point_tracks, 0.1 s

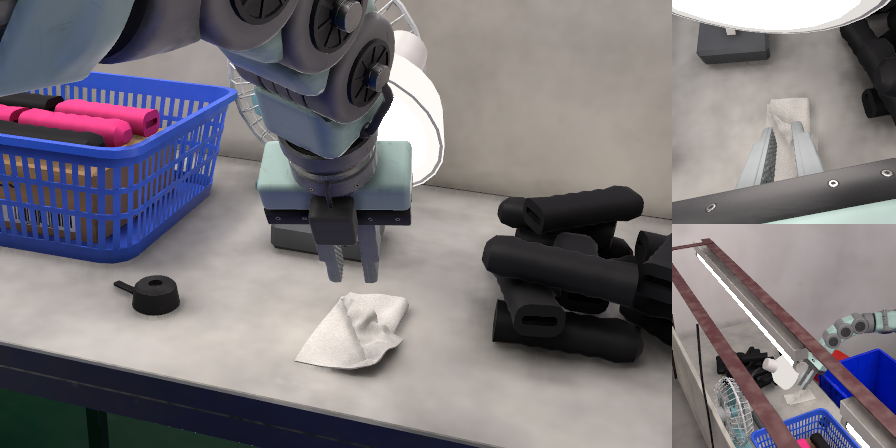R 15 37 635, 12 57 82, 99 1 -15, 20. Camera 355, 6 -92 -39
0: (336.8, 181.8, 0.538)
1: (330.0, 263.4, 0.638)
2: (374.5, 264.3, 0.632)

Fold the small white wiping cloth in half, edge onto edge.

0: (358.5, 183.2, 0.555)
1: (350.5, 264.3, 0.655)
2: (393.4, 269.6, 0.646)
